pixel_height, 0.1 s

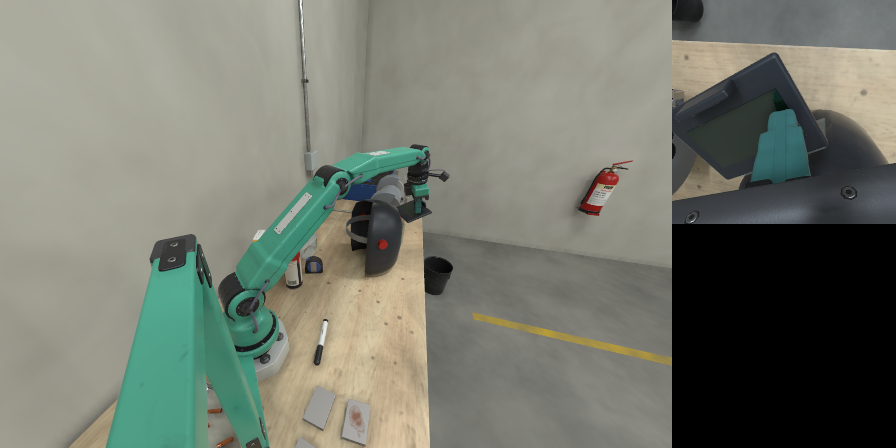R 309 358 772, 21 97 15, -3 16 -99, 0. Camera 614, 0 48 88, 100 0 0

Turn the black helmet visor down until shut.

R417210249500500500500
